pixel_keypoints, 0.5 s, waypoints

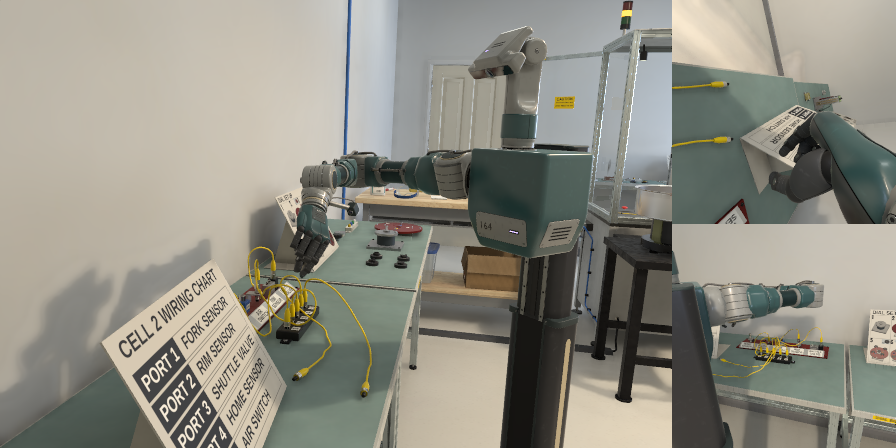R -75 98 1174, -44 90 1, 35 19 -92, 12, tips 15 28 125, 15 66 125, 6 43 74, -10 40 66, -22 39 59. Base. Camera 535, 3 -98 -18

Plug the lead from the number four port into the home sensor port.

R488609515460681466469686479t500500500i500500500m500501500r500500500l500500499 B500500500
